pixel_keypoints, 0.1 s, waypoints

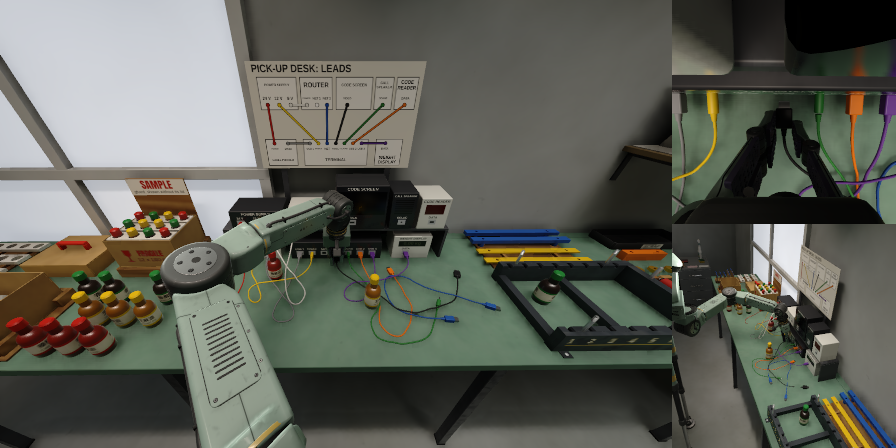R 1 120 795, 0 69 72, 100 -1 1, 20. Base. Head 0 33. Camera 579, 0 -84 -54

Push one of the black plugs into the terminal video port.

R500513512497546511502546510 B500500500 E497501
